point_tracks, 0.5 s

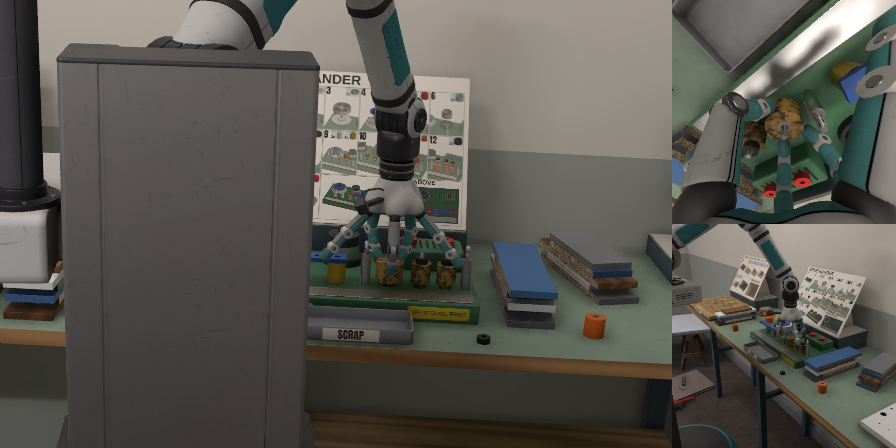R 94 62 1783, -5 95 30, 2 -30 95, 46, tips 0 -31 147, 113 -36 129, 19 25 147, -18 26 147, -112 -36 129. Base. Camera 646, 5 -95 -31
0: (394.1, 192.2, 1.746)
1: (390.1, 265.7, 1.751)
2: (388.9, 252.7, 1.814)
3: (0.000, -0.031, 0.147)
4: (0.113, -0.036, 0.129)
5: (0.019, 0.025, 0.147)
6: (-0.018, 0.026, 0.147)
7: (-0.112, -0.036, 0.129)
base: (0.000, 0.000, 0.000)

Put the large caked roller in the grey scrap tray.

0: (396.4, 163.2, 1.731)
1: (392.2, 235.7, 1.744)
2: (391.3, 227.0, 1.790)
3: (0.000, -0.015, 0.140)
4: (0.104, -0.034, 0.137)
5: (0.010, 0.014, 0.141)
6: (-0.010, 0.014, 0.141)
7: (-0.103, -0.033, 0.137)
